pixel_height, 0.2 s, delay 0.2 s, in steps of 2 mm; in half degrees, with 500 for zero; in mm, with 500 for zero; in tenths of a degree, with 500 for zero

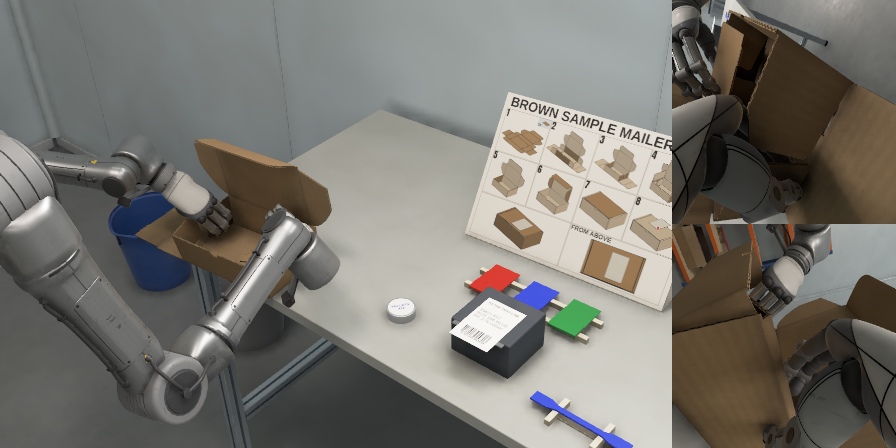R -156 974 1370, 20 64 75, -73 -42 55, 38, tips 15 26 133, 24 81 135, 7 81 134, -11 83 131. L -334 1025 1506, 37 84 40, -72 -2 70, 0, tips 17 -43 133, 24 -56 134, 7 -56 135, -11 -55 131. Base. Camera 1846, -4 57 82, 100 8 0

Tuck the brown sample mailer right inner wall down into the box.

R294243430496500494505t498495501i501503501m500501502r500498500 L216228407499500501500t494470486i497515493m499504498r499503498 B500500500
